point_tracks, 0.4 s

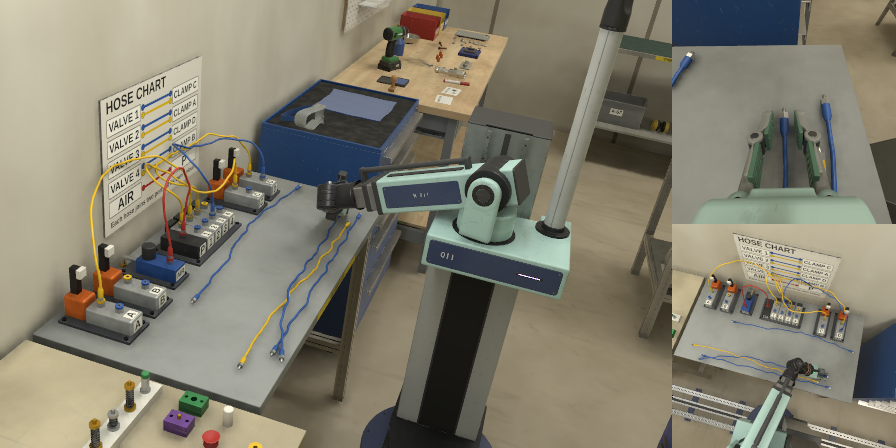R 11 -40 2236, 14 16 98, 96 22 -17, 26. Base. Camera 1020, 12 -88 -46
0: (333.1, 203.4, 2.118)
1: (331.5, 208.7, 2.240)
2: (345.4, 211.9, 2.232)
base: (0.000, 0.000, 0.000)

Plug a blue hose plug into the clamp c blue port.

0: (333.1, 204.4, 2.121)
1: (335.4, 210.7, 2.240)
2: (341.5, 212.0, 2.236)
